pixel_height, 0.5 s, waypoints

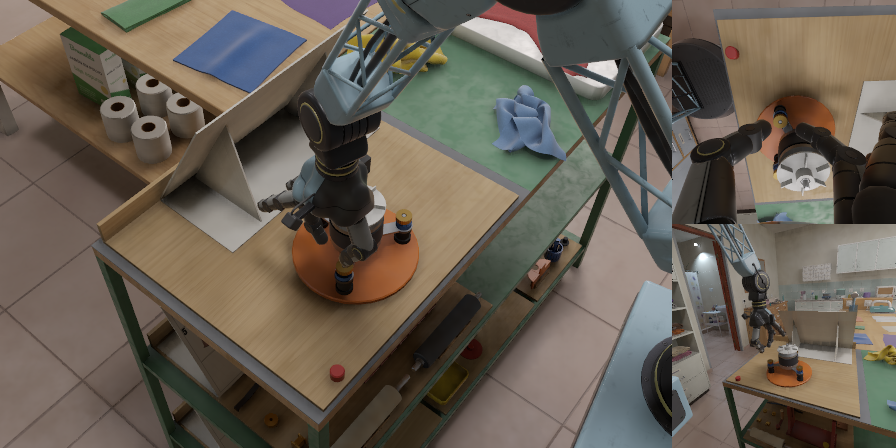R -5 946 753, -3 100 2, -71 -4 70, 32, tips 0 -29 176, 30 124 157, 0 26 177, -30 123 158. Camera 1102, 0 77 64, 100 0 0

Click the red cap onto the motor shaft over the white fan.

R335351077500502500504t500498500i500500500m500502501r500501499
